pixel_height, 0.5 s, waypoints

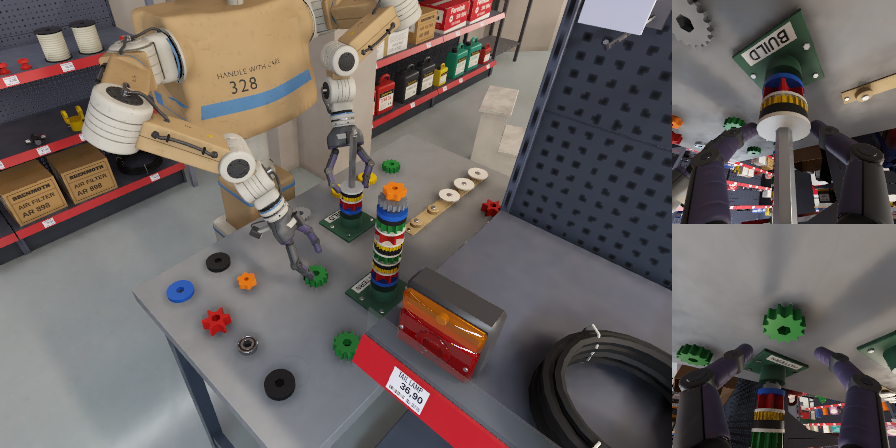R -47 694 691, 49 87 -8, 16 0 99, 69, tips 0 -43 146, 0 42 147. L 44 625 893, 15 87 -48, 95 1 31, 56, tips 0 37 146, 0 -36 147. Base. Camera 754, 0 65 76, 100 -1 0

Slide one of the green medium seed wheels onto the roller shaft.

R312260060500500500501t500500500i500500500 L350184128500500500518t500510500i500491500
